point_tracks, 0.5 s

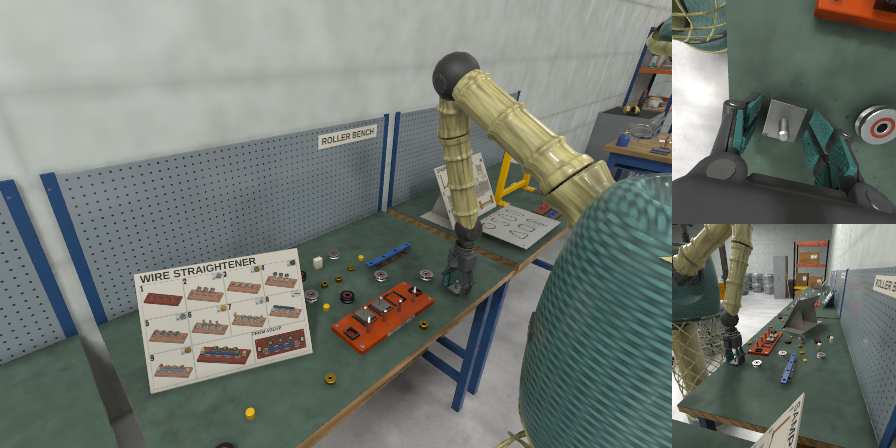R 426 219 1282, -1 88 47, -55 -40 73, 64. Base. Camera 808, 2 -89 -46
0: (461.4, 256.5, 1.226)
1: (465.0, 291.3, 1.251)
2: (446.3, 278.9, 1.313)
base: (0.000, 0.000, 0.000)

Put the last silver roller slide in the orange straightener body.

0: (461.4, 256.3, 1.225)
1: (461.7, 288.9, 1.262)
2: (449.4, 280.8, 1.302)
